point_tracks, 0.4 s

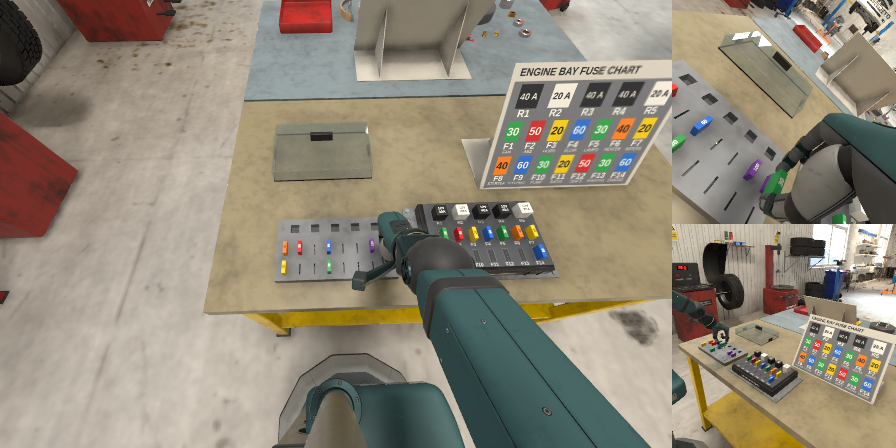R 97 50 540, 0 47 88, -4 -88 47, 14, tips 15 27 124, 15 66 125, 7 45 63. Base. Head 88 62. Camera 613, 0 -47 -88
0: (394.3, 219.1, 0.434)
1: (383.9, 255.6, 0.532)
2: (381.9, 240.2, 0.548)
3: (0.015, 0.027, 0.124)
4: (0.015, 0.066, 0.125)
5: (0.007, 0.045, 0.063)
base: (0.000, 0.000, 0.000)
head: (1.536, 1.082)

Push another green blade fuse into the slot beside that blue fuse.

0: (394.5, 219.1, 0.434)
1: (383.5, 252.4, 0.535)
2: (382.3, 243.3, 0.545)
3: (0.016, 0.038, 0.121)
4: (0.017, 0.056, 0.123)
5: (0.007, 0.044, 0.064)
base: (0.111, 0.000, 0.000)
